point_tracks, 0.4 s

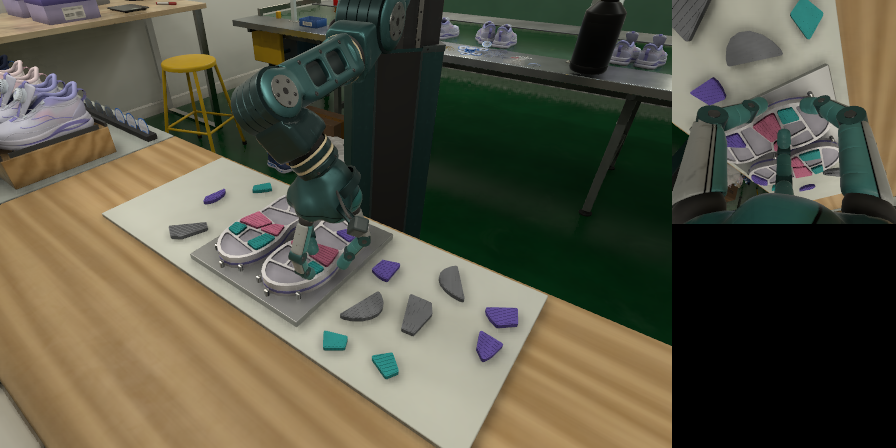R -22 51 616, -5 81 58, -100 -7 1, 44, tips 0 -31 153, 26 15 152, -26 15 152. Base. Camera 1300, -1 -81 -59
0: (323.4, 188.3, 0.546)
1: (342.0, 259.3, 0.615)
2: (298.9, 256.1, 0.616)
3: (0.000, -0.031, 0.153)
4: (0.026, 0.015, 0.152)
5: (-0.026, 0.015, 0.152)
base: (0.000, 0.000, 0.000)

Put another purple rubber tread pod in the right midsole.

0: (399.2, 198.1, 0.525)
1: (414.3, 274.8, 0.585)
2: (371.4, 262.9, 0.606)
